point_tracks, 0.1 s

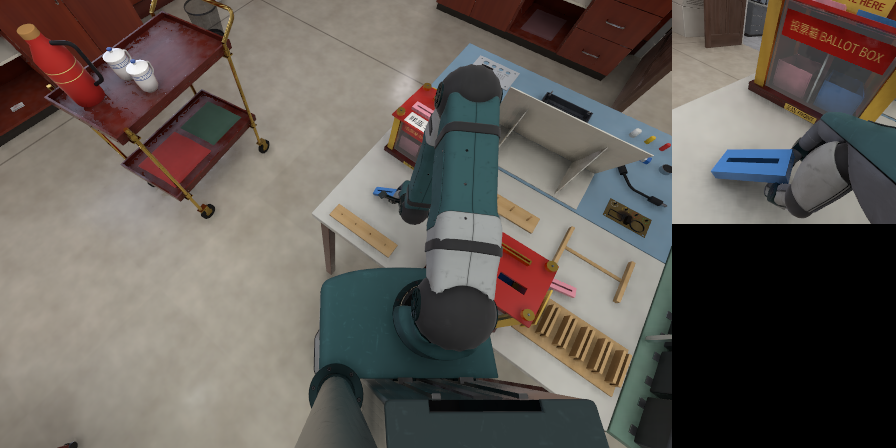R 201 -95 1021, -32 17 93, 58 -74 33, 0, tips 15 34 123, 17 53 123, 6 45 63. Base. Head 0 66. Camera 1716, 0 -41 -91
0: (411.6, 186.2, 0.910)
1: (390.7, 197.9, 1.018)
2: (393.7, 193.8, 1.025)
3: (0.015, 0.034, 0.123)
4: (0.017, 0.053, 0.123)
5: (0.006, 0.045, 0.063)
base: (0.000, 0.000, 0.000)
head: (-0.001, 1.151)

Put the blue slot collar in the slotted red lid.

0: (409.7, 182.0, 0.915)
1: (391.7, 197.6, 1.023)
2: (394.2, 193.0, 1.030)
3: (0.015, 0.033, 0.125)
4: (0.016, 0.055, 0.126)
5: (0.006, 0.043, 0.075)
